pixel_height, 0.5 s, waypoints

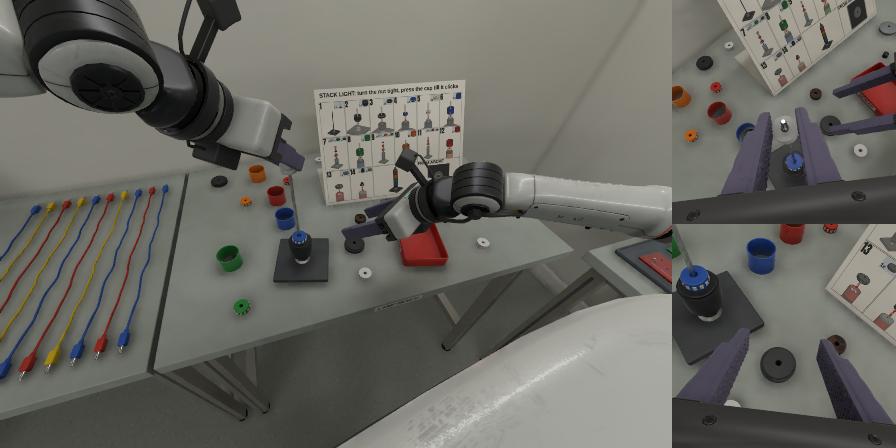R 53 403 397, -54 71 45, 64 0 77, 72. L -78 222 360, 29 71 64, 91 0 -41, 25. Base. Head -25 46. Camera 495, 0 72 70, 100 0 0

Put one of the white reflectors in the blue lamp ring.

L293208166500500500496
